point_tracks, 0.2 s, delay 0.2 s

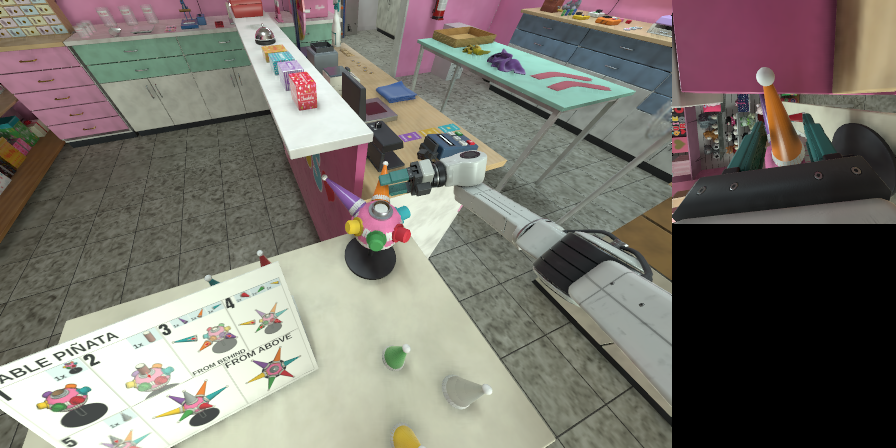R 134 -105 623, -97 20 14, 21 37 91, 52. Base. Head -20 52. Camera 1399, 0 -62 -79
0: (427.5, 175.3, 0.606)
1: (382.9, 178.1, 0.590)
2: (383.2, 191.6, 0.655)
base: (0.000, 0.000, 0.000)
head: (-0.348, 0.906)

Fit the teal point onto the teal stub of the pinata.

0: (446.1, 163.4, 0.564)
1: (398.2, 166.6, 0.550)
2: (397.9, 183.4, 0.620)
head: (-0.347, 0.904)
